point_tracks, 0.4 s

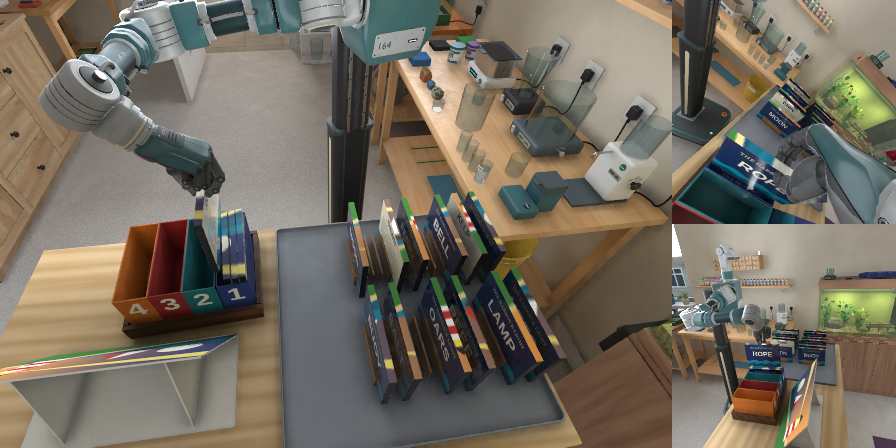R -247 -65 642, -2 67 74, 98 -14 15, 9, tips 15 36 123, 24 59 125, 6 59 125, -11 43 55, -22 42 51. Base. Camera 757, 1 -65 -76
0: (179.4, 130.6, 0.553)
1: (191.6, 188.5, 0.640)
2: (207.8, 186.7, 0.644)
3: (0.015, 0.036, 0.123)
4: (0.024, 0.059, 0.125)
5: (0.006, 0.059, 0.125)
6: (-0.011, 0.043, 0.055)
7: (-0.022, 0.042, 0.051)
base: (0.000, 0.000, 0.000)

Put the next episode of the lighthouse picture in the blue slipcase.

0: (171.2, 143.8, 0.569)
1: (186.0, 198.4, 0.656)
2: (197.1, 197.0, 0.659)
3: (0.017, 0.054, 0.116)
4: (0.022, 0.050, 0.121)
5: (0.006, 0.049, 0.120)
6: (-0.010, 0.043, 0.055)
7: (-0.022, 0.041, 0.051)
